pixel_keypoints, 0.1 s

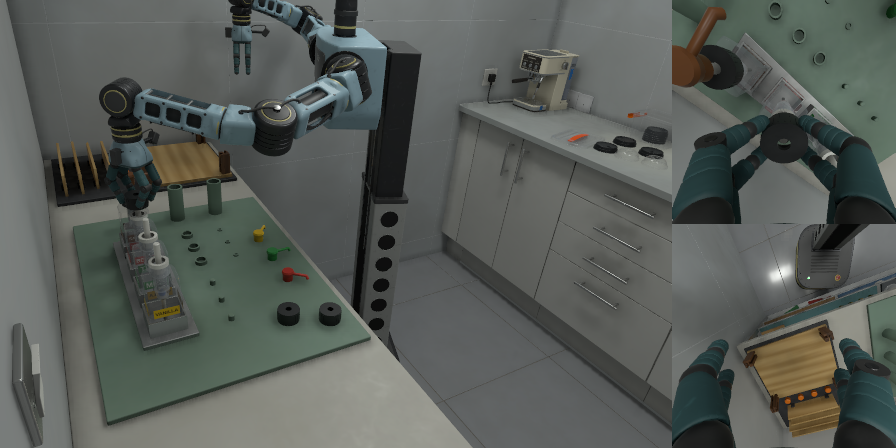R -316 -535 1735, -6 87 48, 14 48 -86, 112, tips 19 -66 131, 19 66 131, -19 66 131, -19 -66 131. L -440 -60 1128, -6 88 48, 93 22 -29, 29, tips 19 22 130, 19 -23 130, -19 -23 131, -19 23 131. Base. Camera 736, 6 -87 -48

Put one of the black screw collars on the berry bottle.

R405208500407258500406270500 L293386504308464507295461501t500493498i501511497m501511497r501487496 B500500500
